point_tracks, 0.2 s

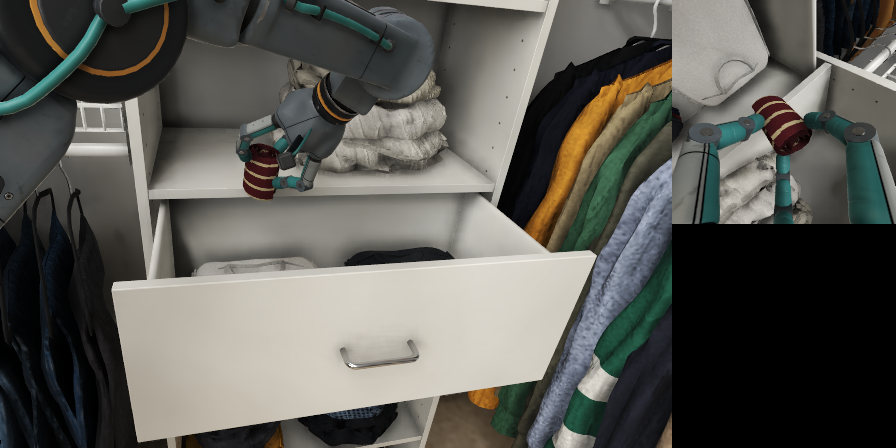R -98 -93 662, -61 36 71, -45 -89 6, 53, tips 0 -33 145, 30 16 145, -32 17 146. Camera 545, 10 -87 -48
0: (315.8, 116.8, 0.577)
1: (279.4, 181.9, 0.660)
2: (257.4, 137.7, 0.664)
3: (0.000, -0.033, 0.145)
4: (0.030, 0.016, 0.145)
5: (-0.032, 0.017, 0.146)

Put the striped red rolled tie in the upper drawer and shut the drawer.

0: (327.1, 140.2, 0.598)
1: (282.9, 200.2, 0.669)
2: (261.0, 166.8, 0.667)
3: (0.000, -0.027, 0.143)
4: (0.023, 0.013, 0.143)
5: (-0.022, 0.012, 0.143)
